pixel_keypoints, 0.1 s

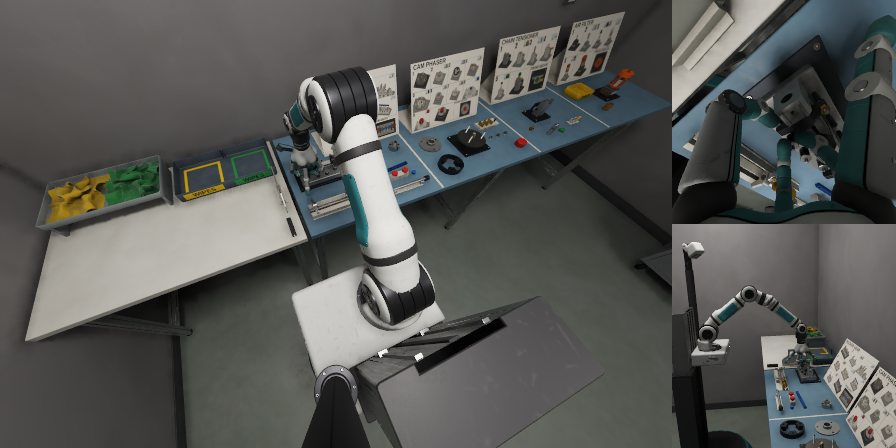R -120 -218 953, 3 47 88, 92 -35 15, 26, tips 0 -21 132, 109 -35 133, 12 17 133, -12 17 132, -108 -35 134. Base. Camera 783, 0 -50 -87

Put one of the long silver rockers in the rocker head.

R467391500465426499477419501t500500500i504499496m500500500r500500500l496498496 B500500500
